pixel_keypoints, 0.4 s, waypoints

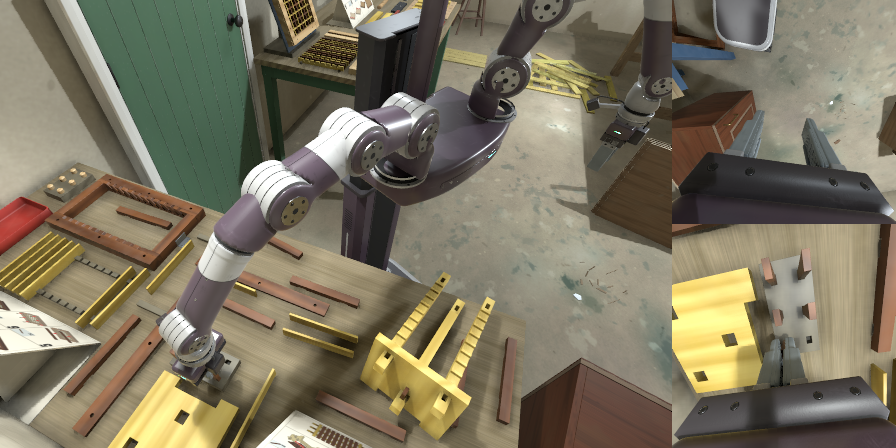R -275 314 750, -12 62 77, 39 -69 61, 7. L 708 -171 930, -1 66 75, 75 -49 44, 54. Base. Camera 845, 2 -66 -75

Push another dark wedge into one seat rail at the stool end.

R360684491369720495374707489 L790345500767395500755412500 B500500500
